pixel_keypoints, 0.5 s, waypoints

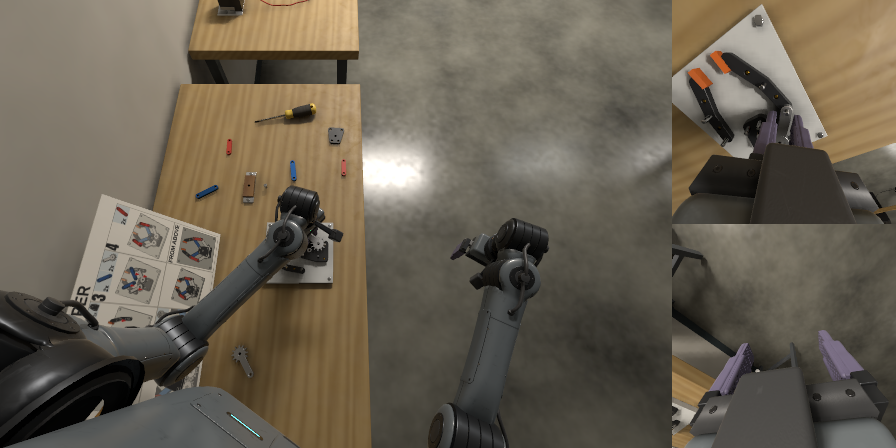R 348 102 778, 0 34 94, 85 50 -18, 94. L -75 31 841, 0 34 94, 65 -71 26, 23. Base. Camera 835, 0 -34 -94

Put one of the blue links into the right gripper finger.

R660541500 L466488485476505486466519488
